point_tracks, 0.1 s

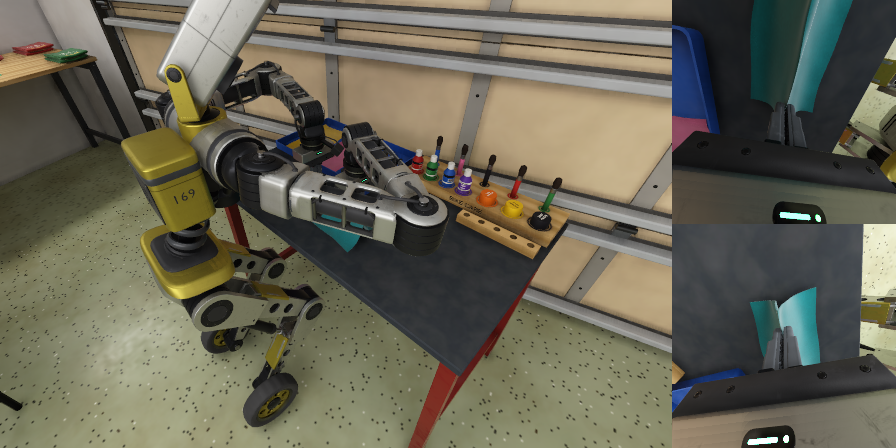R 56 -38 881, 3 75 66, -76 45 -47, 2. L -59 -126 988, 3 75 66, -76 45 -47, 2. Base. Camera 648, -3 -75 -66
0: (356.6, 170.2, 0.802)
1: (359.0, 207.0, 0.887)
2: (352.9, 210.6, 0.876)
10: (312.2, 144.4, 0.908)
11: (312.3, 182.3, 0.983)
12: (318.3, 179.4, 0.993)
base: (0.000, 0.000, 0.000)

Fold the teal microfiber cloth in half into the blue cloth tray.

0: (356.8, 160.4, 0.784)
1: (359.5, 198.8, 0.869)
2: (352.7, 202.6, 0.858)
10: (311.8, 135.8, 0.890)
11: (311.6, 175.2, 0.964)
12: (318.2, 172.0, 0.976)
